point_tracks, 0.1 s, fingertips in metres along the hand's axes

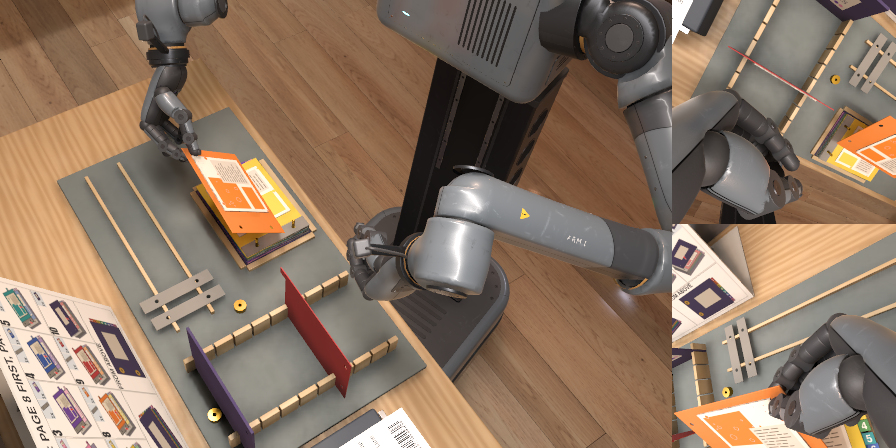R -227 -114 1184, 61 79 -4, -72 57 41, 0, tips 16 41 123, 24 53 124, 6 52 123, -14 43 56. L 32 20 995, -32 -55 77, 11 -83 -54, 5, tips 17 -36 124, 24 -58 124, 6 -58 124, -14 -58 121. Camera 1091, 6 -56 -83
0: (142.9, 89.3, 1.189)
1: (193.1, 146.0, 1.180)
2: (184.9, 153.9, 1.188)
3 thumb: (0.016, 0.041, 0.123)
4 index: (0.024, 0.053, 0.124)
5 middle: (0.006, 0.052, 0.123)
6 ring: (-0.014, 0.043, 0.056)
10: (395.1, 295.5, 0.902)
11: (361.0, 230.5, 0.988)
12: (358.4, 246.5, 1.002)
13 thumb: (0.017, -0.036, 0.124)
14 index: (0.024, -0.058, 0.124)
15 middle: (0.006, -0.058, 0.124)
16 ring: (-0.014, -0.058, 0.121)

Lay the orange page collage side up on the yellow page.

0: (144.0, 93.1, 1.203)
1: (196.0, 146.8, 1.194)
2: (189.3, 154.5, 1.204)
3 thumb: (0.022, 0.072, 0.107)
4 index: (0.023, 0.036, 0.116)
5 middle: (0.006, 0.039, 0.116)
6 ring: (-0.013, 0.042, 0.056)
10: (395.0, 295.7, 0.902)
11: (360.9, 230.7, 0.988)
12: (358.3, 246.7, 1.002)
13 thumb: (0.017, -0.036, 0.123)
14 index: (0.024, -0.057, 0.124)
15 middle: (0.006, -0.058, 0.125)
